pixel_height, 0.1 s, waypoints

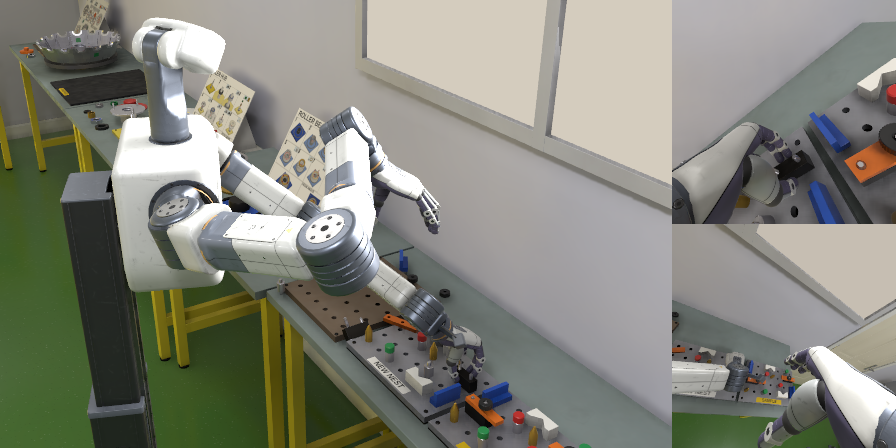R 115 672 1345, 0 100 0, 99 0 16, 96, tips 15 -12 123, 21 106 124, 4 106 125, -13 107 122, -28 104 102. L 277 1095 1454, 4 100 0, -86 3 -51, 28, tips 15 -25 124, 24 -68 125, 7 -69 125, -10 -43 57, -22 -41 52. Base. Camera 1126, 0 44 90, 100 1 0

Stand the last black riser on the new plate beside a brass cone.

R399224454 L463370037500504500503t500502500i500498500m500498500r500502505l501501506 B500500500
